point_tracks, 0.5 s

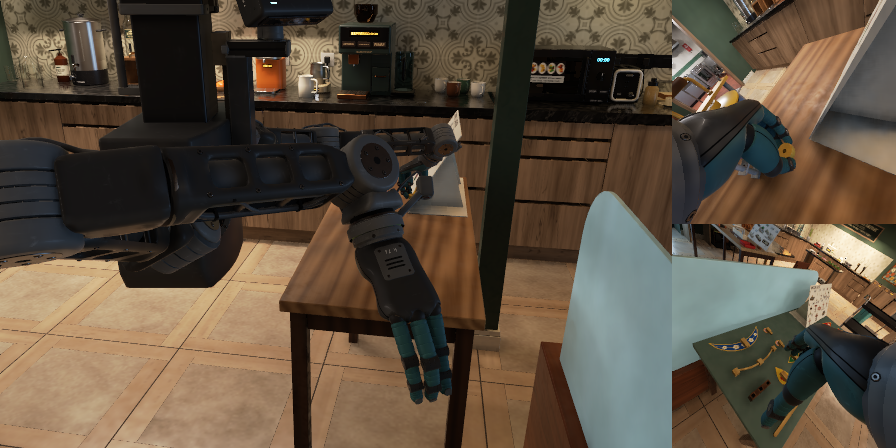R 95 151 650, 13 90 42, 27 38 -89, 96, tips 15 -12 123, 21 106 124, 4 106 125, -13 107 122. L 240 -91 1750, 0 92 38, 71 27 -65, 20, tips 15 -28 124, 24 -62 126, 6 -63 126, -10 -40 58. Base. Camera 1438, 0 -93 -38
0: (409.2, 263.3, 0.600)
1: (398.5, 326.1, 0.702)
2: (438.8, 384.7, 0.599)
3: (0.015, -0.012, 0.123)
4: (0.021, 0.106, 0.124)
5: (0.004, 0.106, 0.125)
6: (-0.013, 0.107, 0.122)
10: (414.1, 156.5, 1.705)
11: (417.0, 195.3, 1.738)
12: (406.9, 192.3, 1.763)
13: (0.015, -0.028, 0.124)
14: (0.024, -0.062, 0.126)
15: (0.006, -0.063, 0.126)
16: (-0.010, -0.040, 0.058)
base: (0.000, 0.000, 0.000)

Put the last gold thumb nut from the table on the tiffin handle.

0: (409.0, 263.3, 0.600)
1: (398.3, 326.1, 0.702)
2: (438.6, 384.7, 0.599)
10: (401.3, 116.3, 1.683)
11: (401.6, 156.2, 1.718)
12: (397.5, 154.3, 1.739)
13: (0.016, -0.044, 0.120)
14: (0.023, -0.055, 0.123)
15: (0.006, -0.055, 0.123)
16: (-0.010, -0.041, 0.057)
